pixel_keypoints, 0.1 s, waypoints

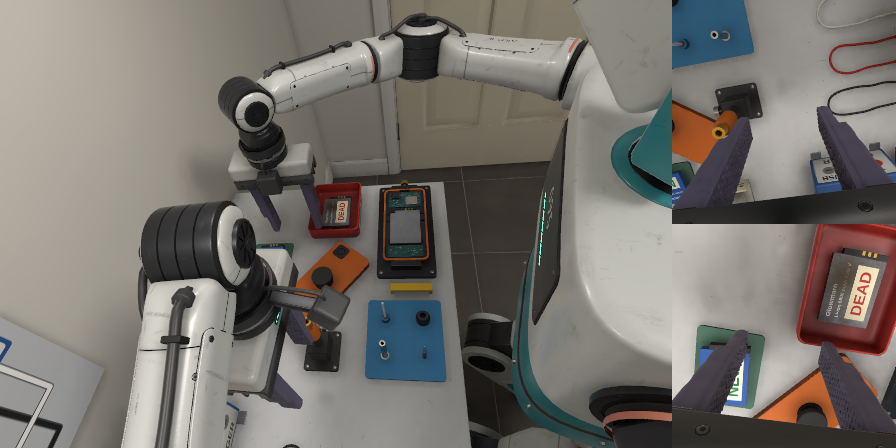R -74 -5 722, 19 61 77, 98 -7 -18, 70. L -49 175 468, 18 62 77, -13 79 -60, 65. Base. Camera 601, -18 -61 -77

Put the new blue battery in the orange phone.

R408464467409528473454527471 L429653499453767500466663500 B500500500
